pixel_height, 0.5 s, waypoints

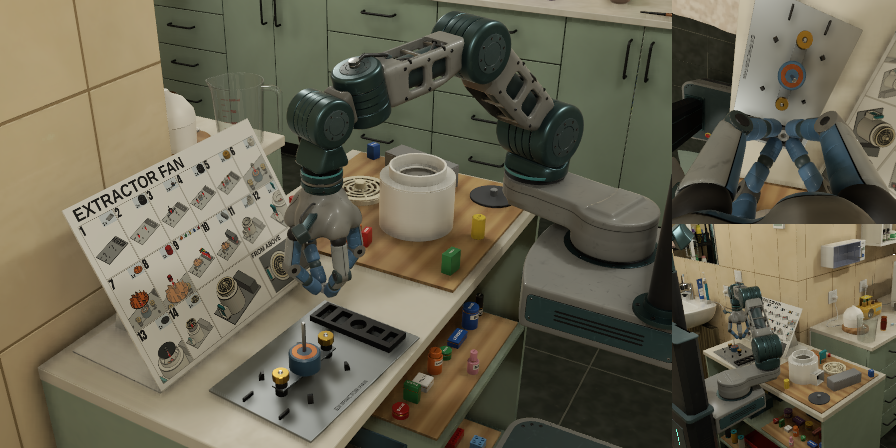R -26 665 1051, 0 100 0, -47 0 88, 14, tips 0 -17 156, 16 0 155, 0 16 155, -16 0 155. Base. Camera 797, -1 47 88, 100 1 0

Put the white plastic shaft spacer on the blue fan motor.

R301308124500500501499t500500500i499500499m500500500r500500499 B500500500
